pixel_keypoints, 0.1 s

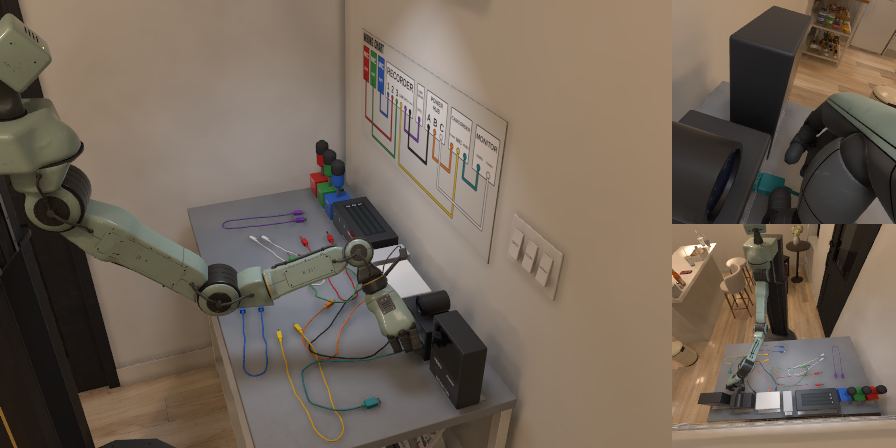R 186 289 1523, 36 72 59, 26 53 -81, 16, tips 22 31 129, 23 81 131, 8 52 89, -13 49 79. Base. Camera 1894, -1 -85 -52

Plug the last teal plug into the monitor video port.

R554631485566672484570684488t500499499i500500500m500500500r500500500 B500500500
